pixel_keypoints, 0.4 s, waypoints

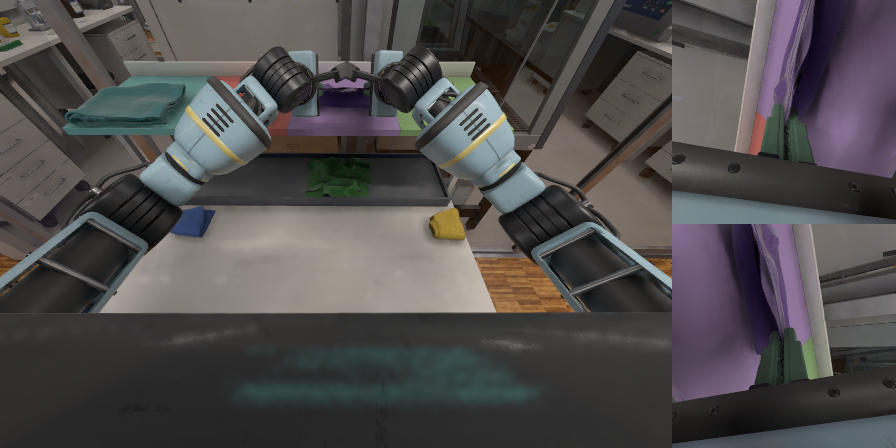R 78 -320 570, -20 -43 88, 0 -90 -44, 3. L -42 -320 571, 21 -44 88, 0 90 45, 3. Base. Head 0 52. Camera 1437, 0 -62 -78

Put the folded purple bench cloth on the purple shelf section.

R551309511531320509532309515 L464308508481319506481307513 B500500500 E500500
